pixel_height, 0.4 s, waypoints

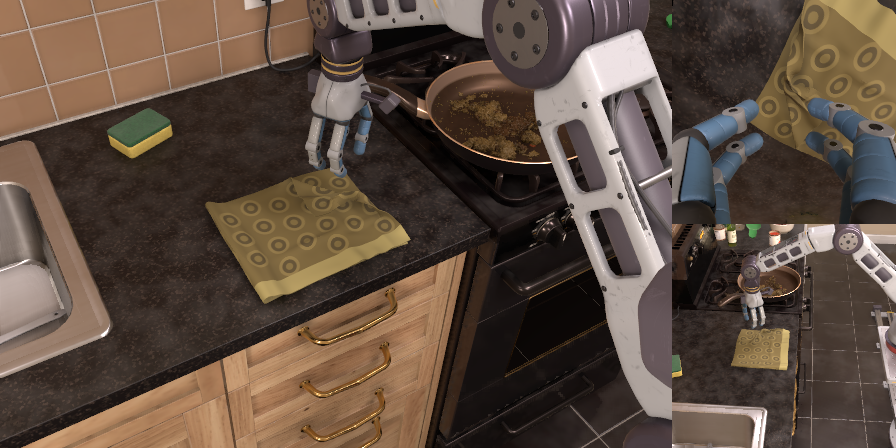R 19 681 864, 0 100 0, -47 0 -88, 44, tips 18 -30 147, 18 30 147, -18 30 147, -18 -30 146. Base. Camera 772, 1 69 72, 100 -2 0

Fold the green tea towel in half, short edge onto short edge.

R326170071500445500499t500500500i500500500m500500500r500500500 B500500500
